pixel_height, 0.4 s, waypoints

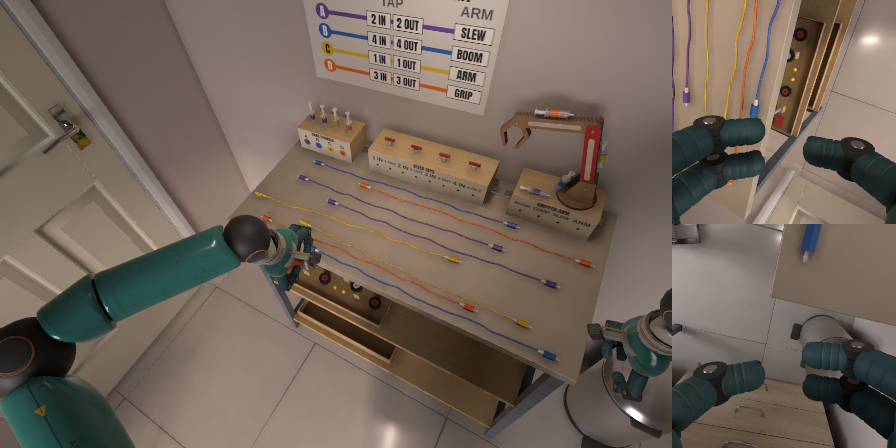R 402 746 206, 0 100 0, 26 0 97, 22, tips 0 -20 129, 12 19 131, -12 19 131. L -157 670 422, 15 91 38, -31 41 -86, 22, tips 0 20 130, 12 -19 130, -12 -19 130. Base. Camera 826, -10 79 60, 99 12 0

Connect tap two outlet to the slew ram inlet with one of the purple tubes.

R606371051500500500501t500500500i500500500m500500500 L283313102454479514501t500500500i500500500m500500500
